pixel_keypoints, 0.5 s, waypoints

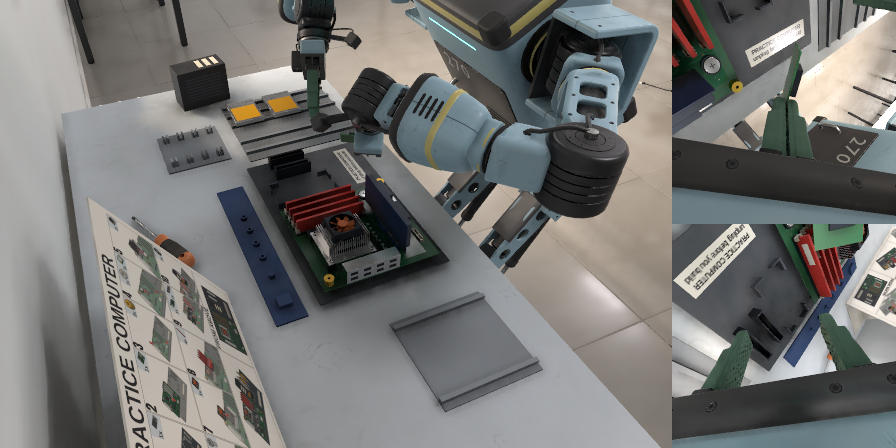R -46 -240 1162, 0 100 -5, -1 -5 -100, 70. L 63 -163 1054, 5 11 99, 9 -99 11, 1. Base. Camera 732, -2 -75 -66

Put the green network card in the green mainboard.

R433206526436295550439291551 L545333477551381473547391471
